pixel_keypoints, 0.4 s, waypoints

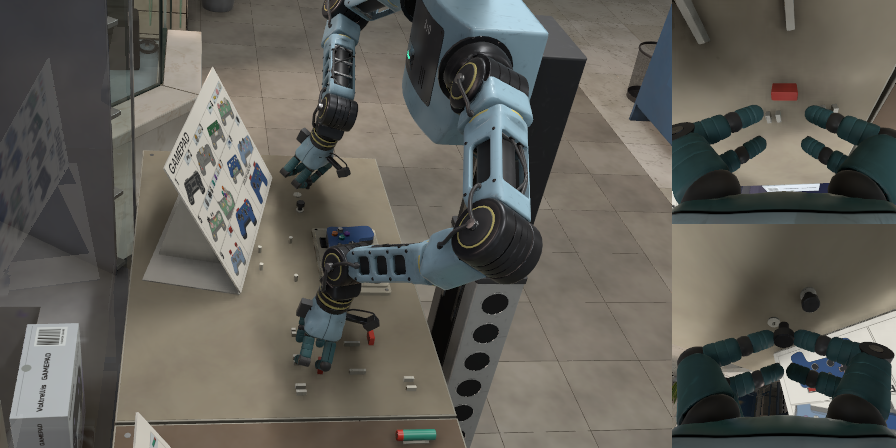R -82 -96 1863, -39 61 69, -60 41 -69, 14, tips 19 -15 109, 19 15 109, -19 10 106, -19 -8 106. L -51 233 1457, -33 76 55, 0 59 -81, 36, tips 19 26 110, 19 -26 110, -19 -26 110, -19 26 110. Base. Camera 1069, 12 -80 -58

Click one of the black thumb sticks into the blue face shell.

R511418457489472453485478457t500503498i500495497m500501500r500499501 L492625500470713502470682499t500500500i500500500m500500500r500500500 B500500500
